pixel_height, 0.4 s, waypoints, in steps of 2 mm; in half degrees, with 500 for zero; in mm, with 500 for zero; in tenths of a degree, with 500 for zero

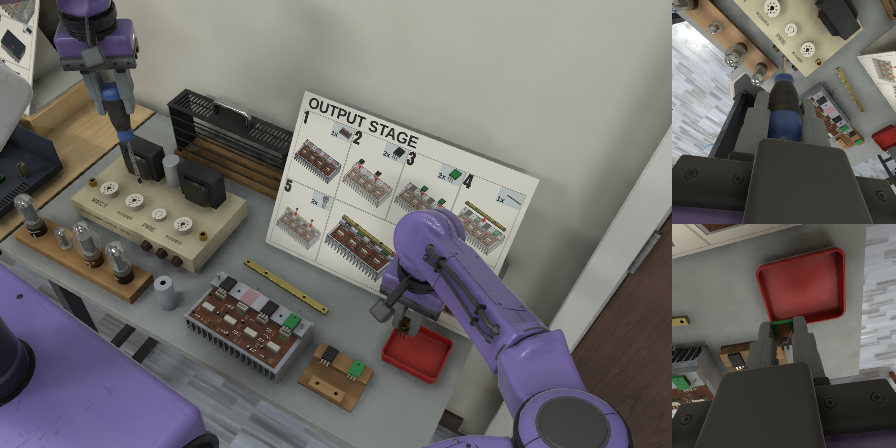R 147 814 494, -1 100 0, 86 0 -51, 19. L -301 566 704, 0 100 0, 99 0 12, 29. Base. Camera 1709, 3 76 65, 100 -4 0

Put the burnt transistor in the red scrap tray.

R424329441500499499481 L114102571500500500471 B500500500
